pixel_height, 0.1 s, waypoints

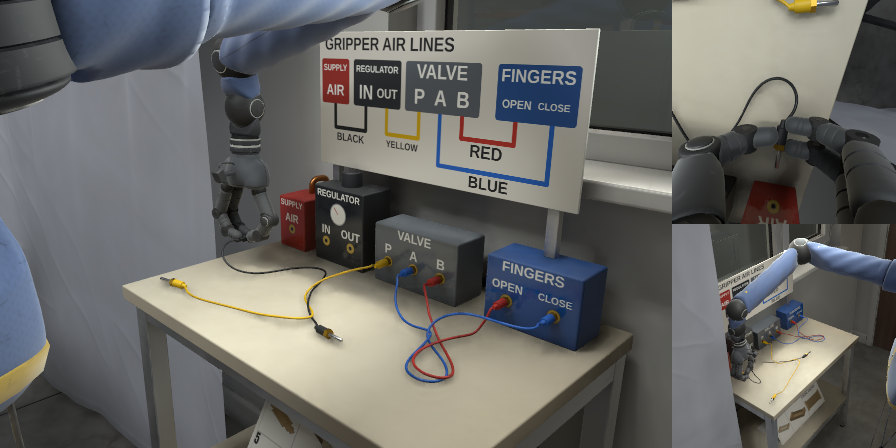R -184 392 1176, -3 100 -4, -79 0 61, 7, tips 0 -18 159, 15 11 161, -15 12 161. Camera 447, 0 29 96, 100 1 0

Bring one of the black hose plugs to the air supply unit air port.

R250240042501507500493t500509495i500492496m500493496
